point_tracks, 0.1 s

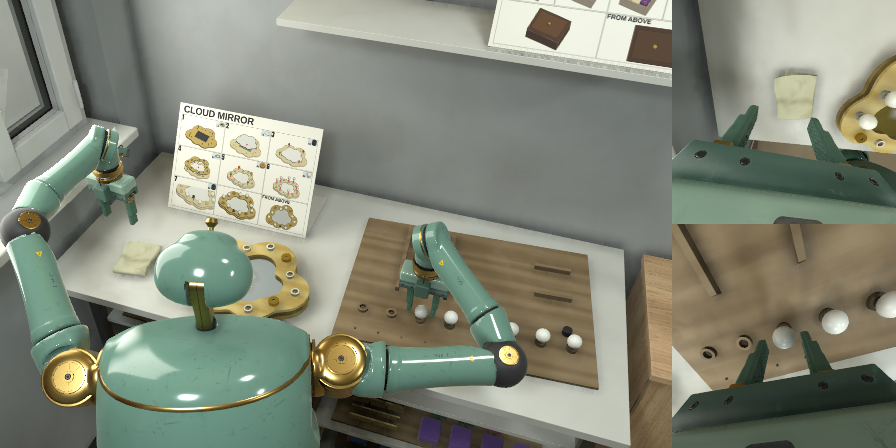R 200 196 1489, -2 76 65, 94 23 -24, 46. L -539 -23 1589, -2 76 65, 92 27 -30, 70. Base. Camera 1163, 2 -76 -65
0: (426.2, 269.9, 1.411)
1: (406.9, 303.0, 1.497)
2: (434.3, 310.2, 1.481)
10: (108.7, 174.8, 1.511)
11: (133.8, 218.6, 1.576)
12: (104.5, 209.1, 1.602)
base: (0.000, 0.000, 0.000)

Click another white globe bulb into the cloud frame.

0: (425.6, 273.3, 1.418)
1: (406.4, 306.0, 1.503)
2: (433.7, 313.2, 1.488)
10: (108.7, 174.9, 1.512)
11: (133.8, 218.7, 1.576)
12: (104.5, 209.1, 1.603)
